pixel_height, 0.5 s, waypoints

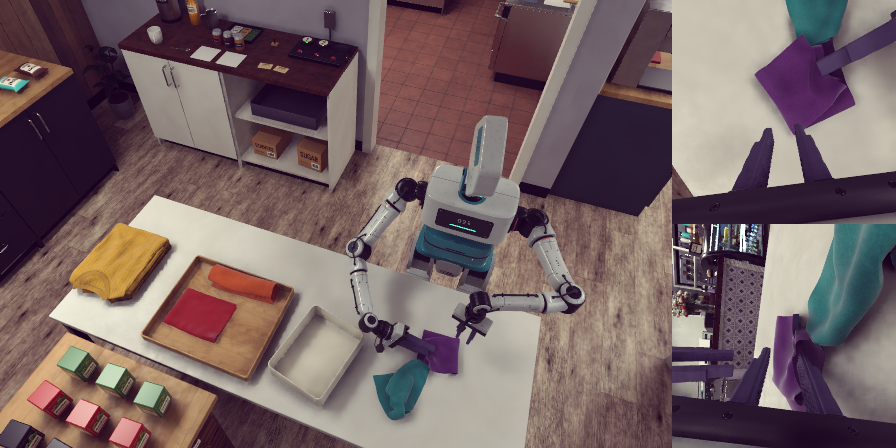R 344 1680 762, 89 36 -27, -35 93 10, 40. L 468 1609 782, 0 100 0, -80 0 60, 32. Base. Camera 1721, 0 77 64, 100 1 0

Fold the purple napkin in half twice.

R426350034500500500481 L463336112500500500500 B500500500
